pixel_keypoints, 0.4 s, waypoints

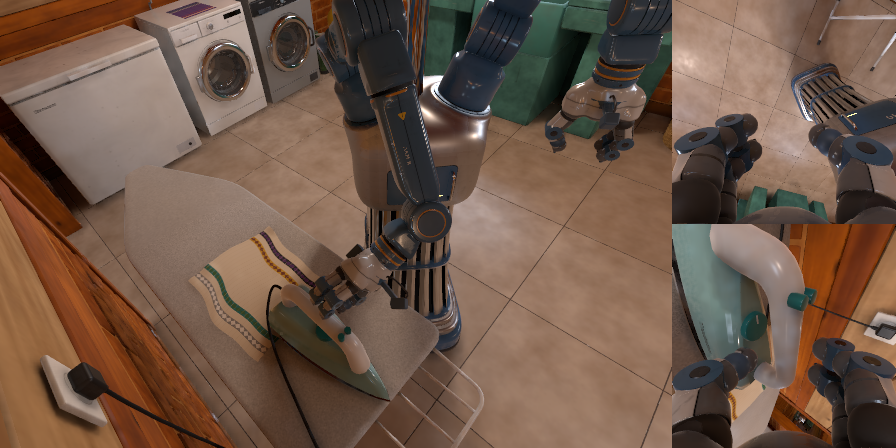R -1 140 637, -69 70 21, -49 -23 -84, 49, tips 0 -37 116, 15 35 118, -15 35 118. L 437 -143 632, 10 68 73, -94 -18 30, 46, tips 0 35 116, 15 -33 117, -15 -33 117. Camera 1586, -10 -68 -73

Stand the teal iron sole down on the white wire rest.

R530566513494633515472633509t500500500i500500500m500500500 L775279500721375501767381499t500500500i500500501m500500501
